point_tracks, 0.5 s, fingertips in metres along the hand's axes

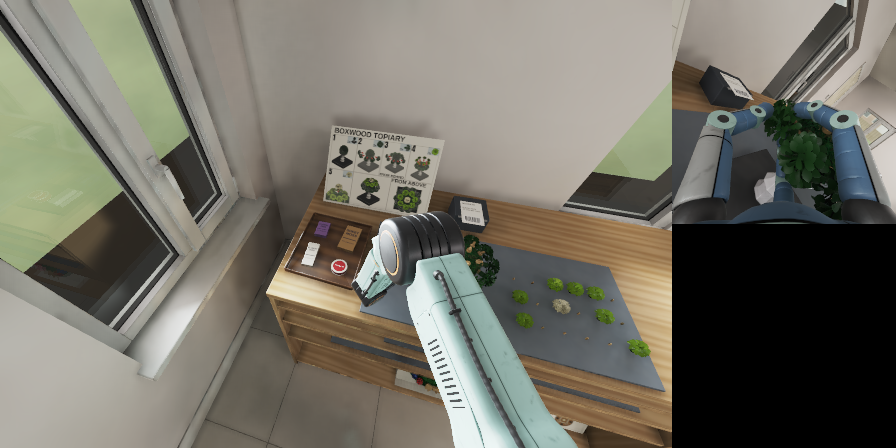R 302 53 787, 85 -48 21, 47 50 -73, 29, tips 0 -22 147, 19 10 146, -21 12 146. Base. Head 15 48. Camera 1570, 0 -67 -74
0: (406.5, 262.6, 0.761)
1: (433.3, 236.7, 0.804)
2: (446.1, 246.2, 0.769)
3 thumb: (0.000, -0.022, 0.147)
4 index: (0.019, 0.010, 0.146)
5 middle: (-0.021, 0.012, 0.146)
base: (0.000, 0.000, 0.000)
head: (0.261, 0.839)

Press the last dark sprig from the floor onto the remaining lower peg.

0: (405.4, 262.5, 0.768)
1: (430.3, 235.5, 0.817)
2: (446.6, 247.7, 0.770)
3 thumb: (0.000, -0.033, 0.147)
4 index: (0.028, 0.015, 0.146)
5 middle: (-0.030, 0.016, 0.146)
